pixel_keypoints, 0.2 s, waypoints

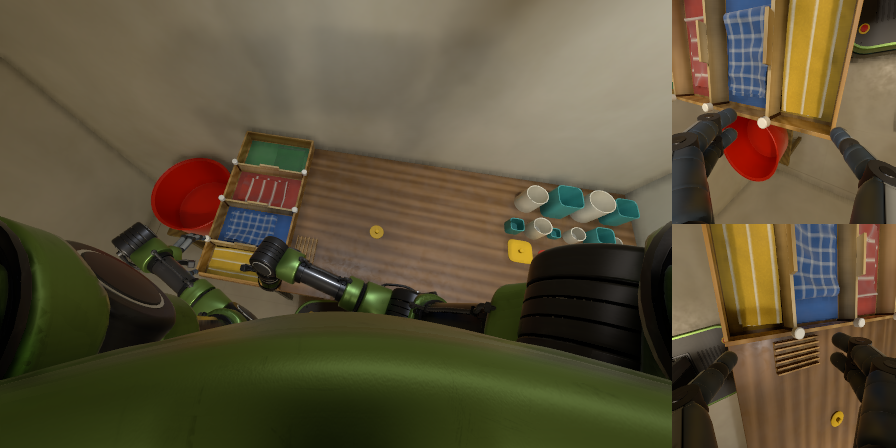R -194 132 871, -11 -7 99, 17 -99 -5, 100, tips 0 -59 145, 12 58 147, -12 57 147. L -459 102 888, 18 -5 98, -16 98 8, 99, tips 0 59 146, 12 -57 147, -12 -58 147. Base. Head 0 69. Camera 1016, 0 -36 -93

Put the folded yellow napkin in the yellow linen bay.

R450589470449602476456542473t500500500i500501500m500500500 L325568476352584481357526478t500500500i500500500m500500500 B500500500 E500500
